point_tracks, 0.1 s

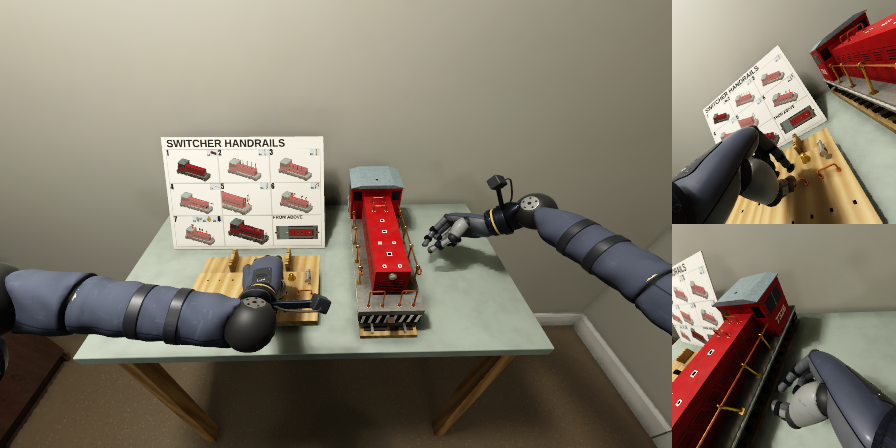R 228 51 685, -74 65 15, -17 -39 90, 4, tips 15 32 125, 16 60 125, 6 43 74, -10 40 66, -21 39 59. L -123 131 620, -1 43 90, 15 89 -43, 4, tips 15 -33 124, 16 -61 125, 7 -44 75, -10 -40 66, -21 -39 60. Base. Camera 1373, 0 -76 -65
0: (469.4, 211.3, 0.667)
1: (431.5, 246.4, 0.673)
2: (426.8, 241.7, 0.696)
3: (0.015, 0.032, 0.125)
4: (0.016, 0.060, 0.125)
5: (0.006, 0.043, 0.074)
6: (-0.010, 0.040, 0.066)
7: (-0.021, 0.039, 0.059)
10: (267.9, 266.6, 0.512)
11: (279.4, 288.3, 0.615)
12: (278.7, 277.4, 0.625)
13: (0.015, -0.033, 0.124)
14: (0.016, -0.061, 0.125)
15: (0.007, -0.044, 0.075)
16: (-0.010, -0.040, 0.066)
17: (-0.021, -0.039, 0.060)
base: (0.000, 0.000, 0.000)

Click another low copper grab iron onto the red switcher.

0: (469.4, 211.4, 0.667)
1: (431.5, 246.4, 0.674)
2: (426.8, 241.8, 0.696)
3: (0.015, 0.032, 0.124)
4: (0.015, 0.060, 0.125)
5: (0.006, 0.044, 0.074)
6: (-0.010, 0.040, 0.067)
10: (265.6, 273.4, 0.523)
11: (277.2, 293.1, 0.626)
12: (276.7, 283.4, 0.636)
13: (0.015, -0.035, 0.124)
14: (0.016, -0.059, 0.125)
